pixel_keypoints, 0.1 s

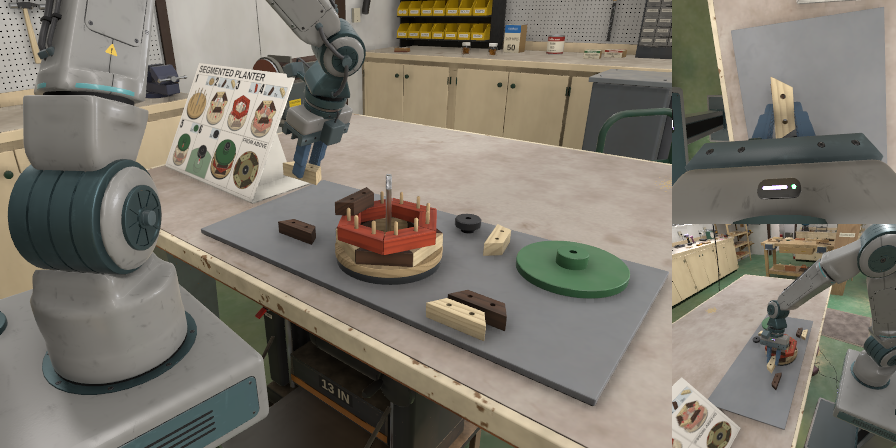R -53 -101 911, -25 73 63, 69 -32 65, 27. Base. Camera 426, -4 -91 -41

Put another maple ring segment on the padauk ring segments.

R505336421482432440501425428 B500500500
